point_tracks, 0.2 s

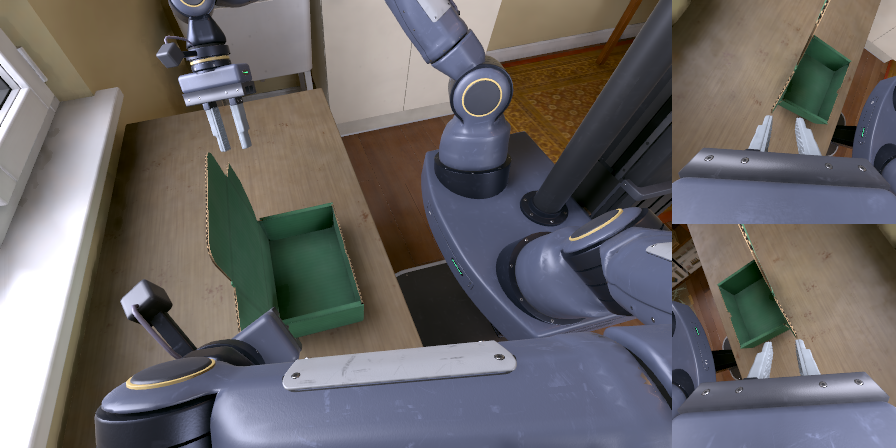R -181 -145 609, 18 90 40, -96 6 28, 33. L -95 139 396, -6 11 99, 80 -59 12, 33. Base. Camera 612, -5 -59 -81
0: (212.0, 68.9, 0.560)
1: (246.8, 139.6, 0.602)
2: (220.9, 143.4, 0.616)
10: (227.8, 377.9, 0.277)
11: (272.0, 328.7, 0.399)
12: (234.6, 357.4, 0.393)
base: (0.000, 0.000, 0.000)

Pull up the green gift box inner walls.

0: (226.4, 69.4, 0.559)
1: (256.7, 141.4, 0.606)
2: (232.3, 142.1, 0.624)
10: (257.2, 359.7, 0.284)
11: (287.2, 322.6, 0.407)
12: (254.2, 356.1, 0.396)
